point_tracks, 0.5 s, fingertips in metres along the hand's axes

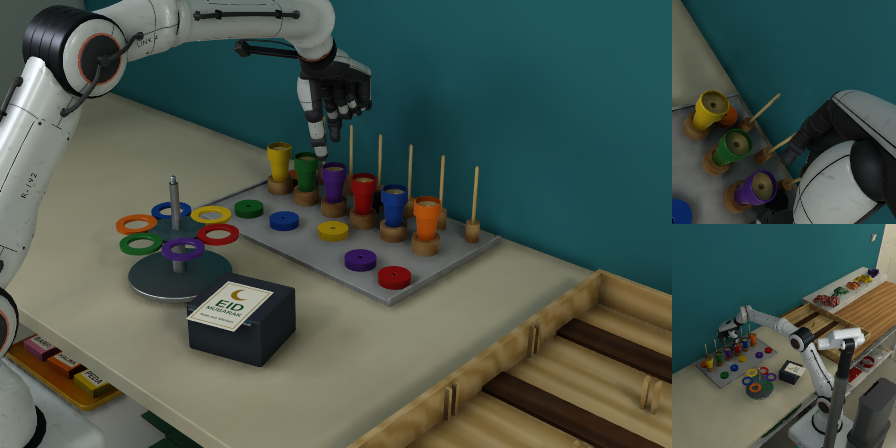R -13 -148 1709, 9 90 44, 27 -44 85, 37, tips 22 26 177, 21 107 178, 9 62 106, -14 57 94, -30 56 85. Base. Camera 779, 0 -90 -44
0: (321.3, 74.2, 1.656)
1: (322.9, 145.3, 1.684)
2: (332.0, 133.5, 1.733)
3 thumb: (0.022, 0.026, 0.177)
4 index: (0.021, 0.107, 0.178)
5 middle: (0.009, 0.062, 0.106)
6 ring: (-0.014, 0.057, 0.094)
7 little: (-0.030, 0.056, 0.085)
base: (0.000, 0.000, 0.000)

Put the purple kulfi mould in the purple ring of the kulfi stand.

0: (320.7, 77.7, 1.677)
1: (322.7, 147.8, 1.707)
2: (331.2, 135.6, 1.756)
5 middle: (0.009, 0.062, 0.105)
